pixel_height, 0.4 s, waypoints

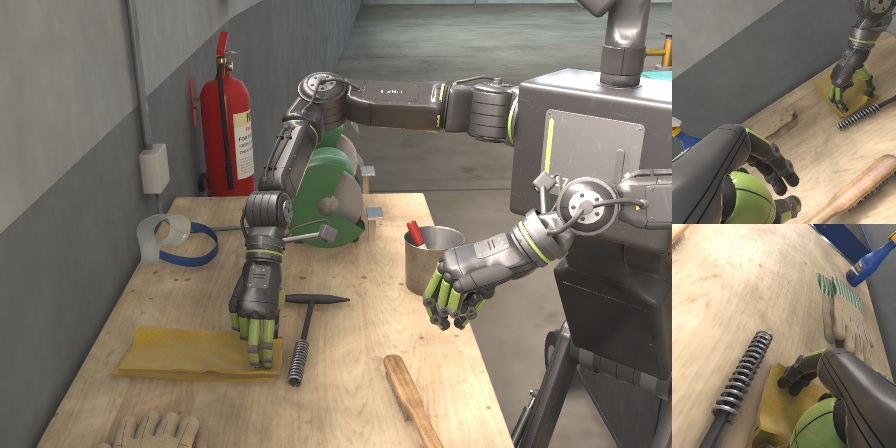R -120 628 1001, -2 100 2, -13 2 -99, 58, tips 15 13 125, 23 86 126, 6 86 125, -10 40 63, -21 39 57. L 142 465 805, -20 97 13, 98 20 1, 6, tips 15 -36 125, 24 -57 125, 6 -57 125, -10 -40 66, -22 -39 60. Camera 648, -1 38 92, 100 2 0

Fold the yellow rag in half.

R266338036516500498488t500505499i500493500m500493500r500500497l500500497 L452318182500500500501t500500500r500500500l500500500
